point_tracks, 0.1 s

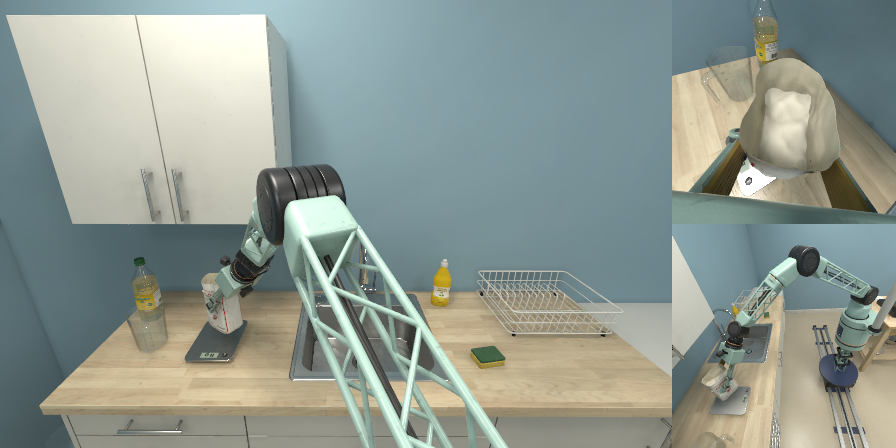R -424 287 1109, -54 56 62, 59 -28 76, 64. Base. Camera 819, 0 -94 -34
0: (230.5, 286.7, 1.034)
1: (209.6, 306.3, 1.077)
2: (229.7, 295.5, 1.141)
base: (0.000, 0.000, 0.000)

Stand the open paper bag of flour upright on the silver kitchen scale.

0: (225.1, 290.7, 1.041)
1: (204.7, 309.3, 1.085)
2: (223.5, 299.1, 1.145)
